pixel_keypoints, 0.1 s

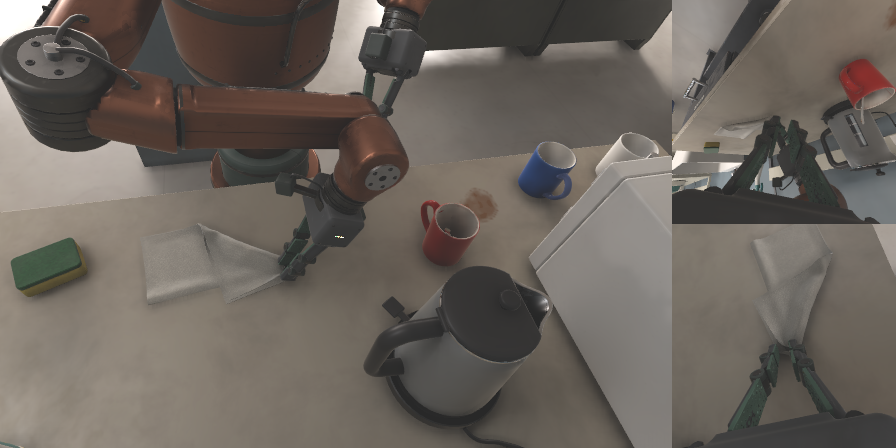R -78 69 700, -48 59 65, -22 -80 56, 20. L 52 -150 724, -28 93 21, 74 35 -57, 17. Camera 643, 8 -59 -81

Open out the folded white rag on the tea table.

R494483477463561481460535478 L549270500
